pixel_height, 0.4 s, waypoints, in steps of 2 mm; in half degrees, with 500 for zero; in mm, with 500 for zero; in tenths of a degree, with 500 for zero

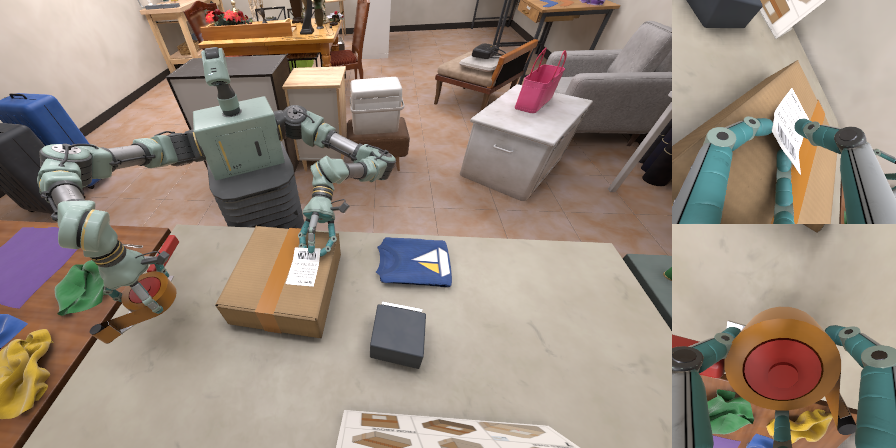R -515 621 402, 0 100 0, -29 0 -96, 100, tips 0 -59 147, 51 27 147, -51 26 147. L -106 633 531, -17 47 -87, -9 -88 -46, 32, tips 0 22 147, 19 -11 147, -24 -14 146. Base. Camera 1561, -5 71 70, 100 7 0

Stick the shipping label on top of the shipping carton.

R147293470500500500485t500532496i467478493m532475492 L313249464500500500497t500500500i499500500m504502501 B500500500
